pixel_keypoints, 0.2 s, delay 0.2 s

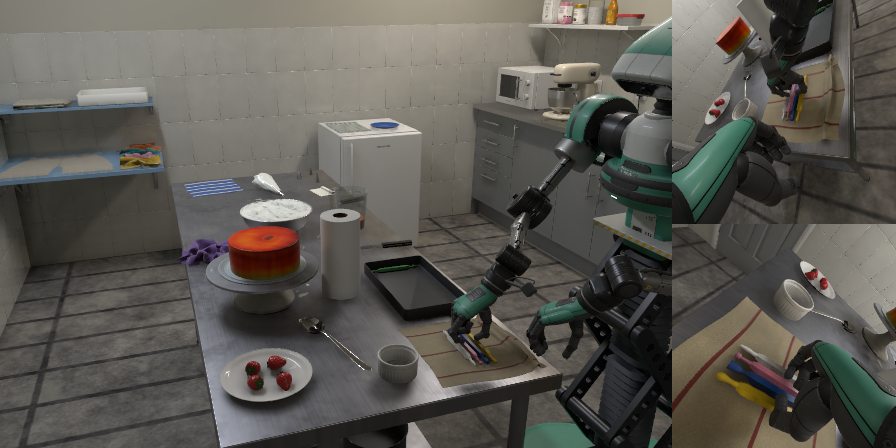R 315 281 1390, 0 94 34, -96 9 -25, 11, tips 17 28 106, 17 66 108, 7 44 74, -10 41 65, -22 40 58. L 449 256 1205, 1 94 34, 81 19 -55, 30, tips 15 -24 124, 21 -69 125, 4 -69 125, -13 -70 122, -27 -72 109. Base. Camera 1594, -1 -94 -34

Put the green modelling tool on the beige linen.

R635598500642664502619669498t496479512i498522513m500500500r500499501l501499502 L723606500728689502706679499t500500500i500500500m500499500r500499500l500500500 B500500500
